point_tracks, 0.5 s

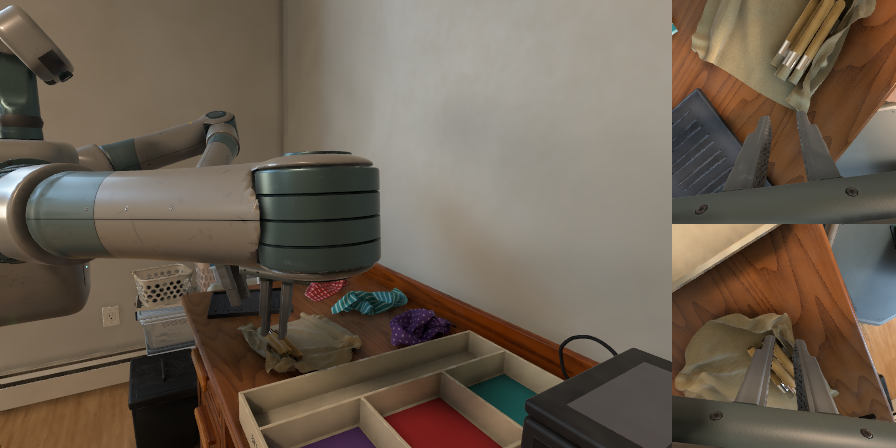R -118 202 740, -10 94 33, -98 -15 13, 22. L -224 171 903, 28 95 17, -30 25 -92, 30. Base. Camera 423, 2 -98 -18
0: (276.6, 272.5, 0.700)
1: (283.8, 330.6, 0.738)
2: (262.7, 326.5, 0.743)
10: (222.4, 248.2, 0.882)
11: (233.4, 300.9, 0.880)
12: (244.7, 291.8, 0.926)
base: (0.000, 0.000, 0.000)

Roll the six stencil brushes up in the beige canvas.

0: (274.0, 275.8, 0.707)
1: (281.0, 330.4, 0.753)
2: (258.9, 330.7, 0.744)
10: (213.2, 255.5, 0.866)
11: (227.4, 307.5, 0.876)
12: (243.8, 295.6, 0.911)
